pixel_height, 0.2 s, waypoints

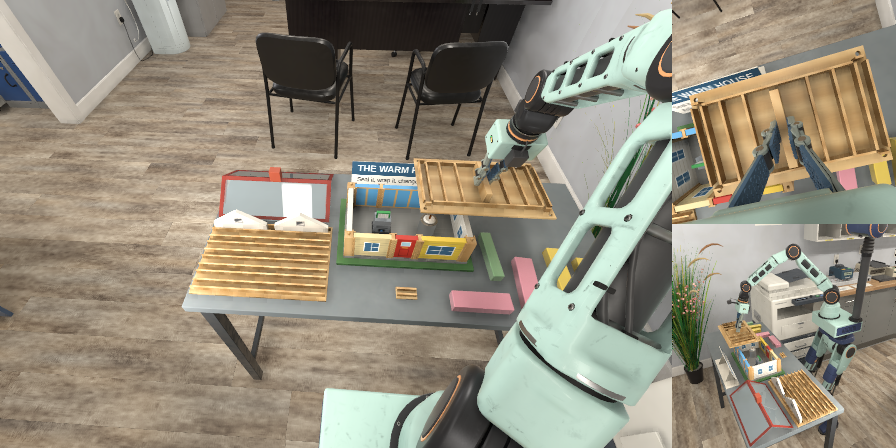R 373 557 597, 1 96 28, 100 1 -6, 13. Base. Camera 730, 0 78 63, 100 0 0

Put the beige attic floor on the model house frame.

R468179174499500501487 B500500500
